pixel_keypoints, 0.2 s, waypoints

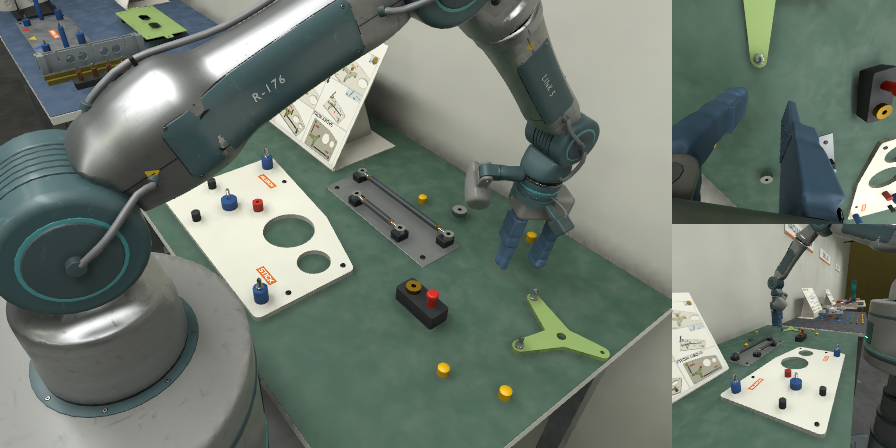R 295 60 914, -12 77 62, -99 -5 -13, 45. Base. Camera 684, -1 -77 -64

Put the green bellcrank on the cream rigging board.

R692468500
